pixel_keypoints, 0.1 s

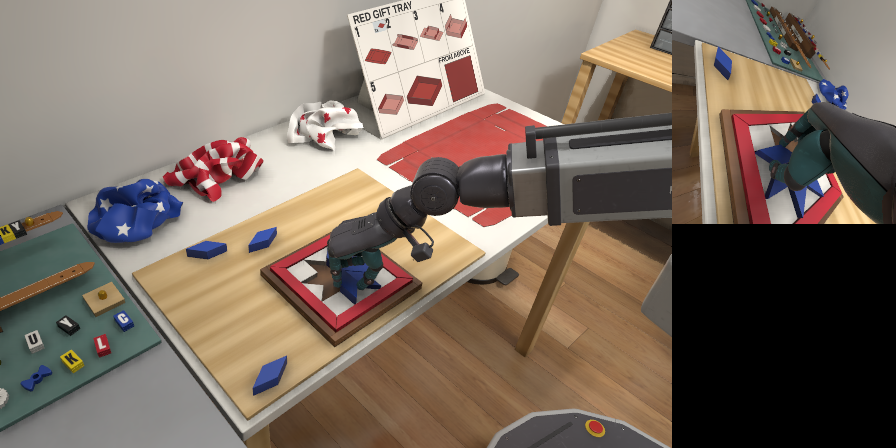R 21 96 894, -6 76 65, -99 -10 3, 7, tips 15 27 122, 15 65 123, 7 33 73, -8 30 66, -17 31 58. Base. Camera 1492, 4 -77 -64

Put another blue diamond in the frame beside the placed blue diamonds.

R517506501517588501506586500t501507499i500496499m500500500r500500499l501500501 B500500500
